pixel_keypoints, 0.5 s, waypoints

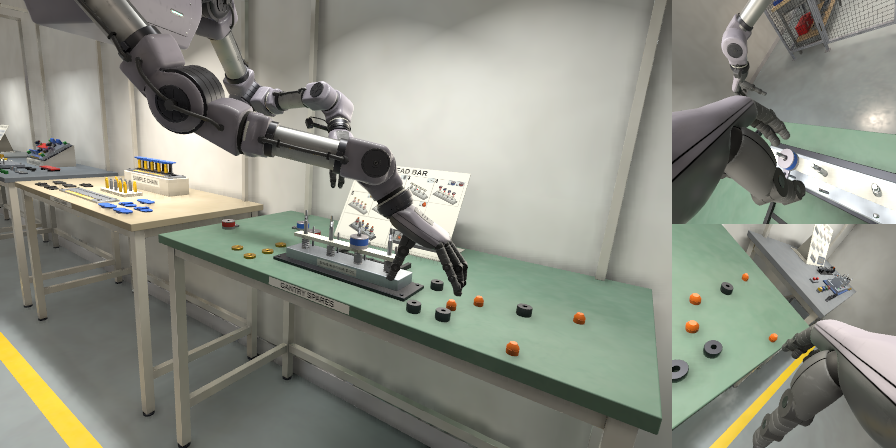R 159 100 713, -5 97 23, 96 11 -26, 96, tips 15 -12 123, 26 105 124, 5 106 125, -16 106 122, -40 102 103. L -4 -116 1058, -5 97 23, -16 -24 96, 57, tips 15 -11 124, 24 -82 125, 5 -83 125, -11 -40 66, -27 -38 59. Base. Camera 1235, 5 -97 -23

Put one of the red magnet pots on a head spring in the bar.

R594485498555574498620588498 L500366499496432503501437495t500501500i500501500m500500500r500500500l500500499 B492510489
